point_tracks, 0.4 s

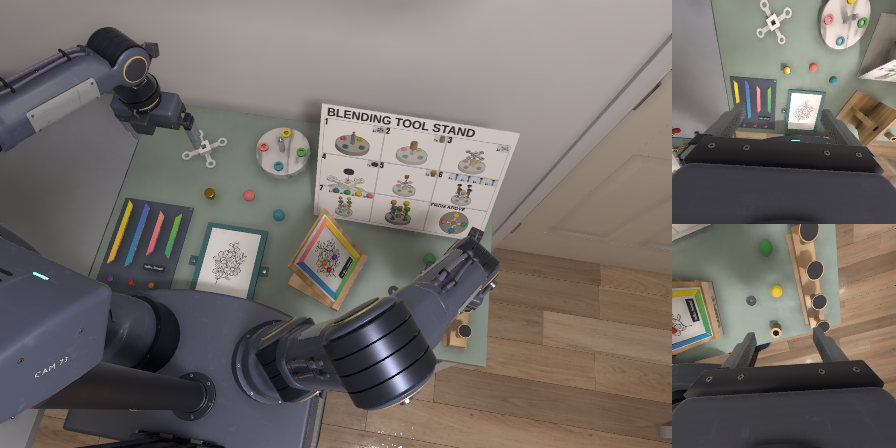R 209 147 941, -1 37 93, 93 33 -13, 82. L -331 -170 920, -1 37 93, 99 16 -6, 110. Base. Camera 1105, 0 -37 -93
0: (453.7, 280.8, 0.830)
1: (414.8, 287.3, 0.948)
2: (464.1, 305.3, 0.935)
10: (142.8, 98.3, 0.809)
11: (197.9, 141.2, 0.916)
12: (133.8, 131.2, 0.924)
base: (0.000, 0.000, 0.000)

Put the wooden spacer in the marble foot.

0: (425.7, 311.4, 0.874)
1: (397.5, 312.2, 0.993)
2: (433.2, 333.4, 0.977)
10: (142.8, 98.2, 0.809)
11: (197.9, 141.2, 0.916)
12: (133.8, 131.2, 0.924)
